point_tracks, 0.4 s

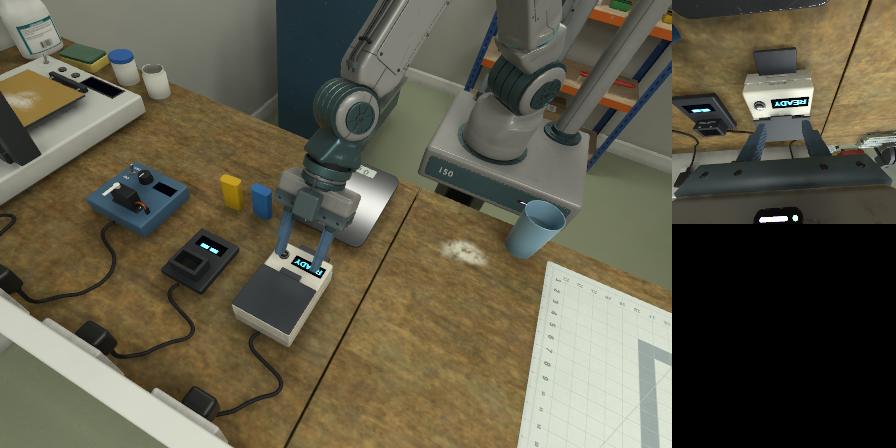R -56 47 574, -31 87 38, 89 41 -21, 50. Camera 573, 10 -63 -77
0: (321.5, 181.8, 0.528)
1: (278.4, 243.7, 0.581)
2: (318.4, 263.4, 0.566)

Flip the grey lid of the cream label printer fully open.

0: (320.1, 184.1, 0.531)
1: (277.1, 245.6, 0.583)
2: (316.9, 265.3, 0.569)
